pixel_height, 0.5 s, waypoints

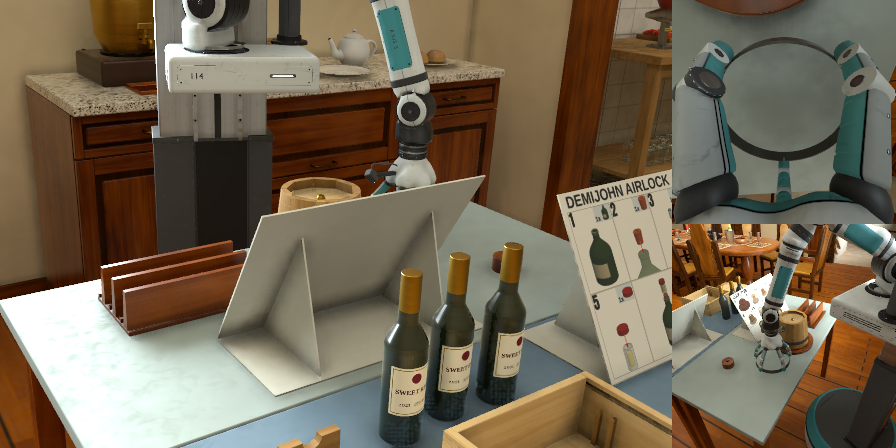R 176 571 1544, 0 100 0, 45 0 89, 158, tips 0 -90 145, 86 -28 146, 53 72 146, -52 72 146, -84 -28 146. Base. Camera 624, 1 35 94, 100 -4 0

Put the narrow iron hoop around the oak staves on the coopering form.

R395166184500502500491t500505501i485505505m490488505r509489504l519507505 B500500500
